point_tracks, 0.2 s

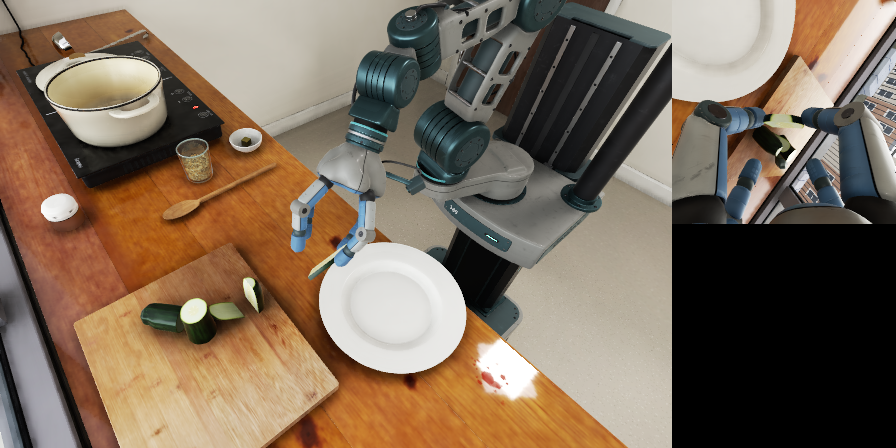R -15 31 608, -35 92 20, -70 -11 -71, 75, tips 0 -41 157, 40 0 158, 0 53 158, -53 0 158. Camera 646, 4 -66 -75
0: (352.3, 170.8, 0.585)
1: (345.6, 245.0, 0.642)
2: (302.3, 240.4, 0.575)
3: (0.000, -0.041, 0.157)
4: (0.040, 0.000, 0.158)
5: (0.000, 0.053, 0.158)
6: (-0.053, 0.000, 0.158)

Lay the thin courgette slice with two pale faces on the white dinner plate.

0: (365.6, 174.9, 0.589)
1: (351.2, 245.2, 0.652)
2: (329.0, 250.9, 0.566)
3: (0.000, -0.038, 0.157)
4: (0.036, 0.000, 0.158)
6: (-0.054, 0.000, 0.158)
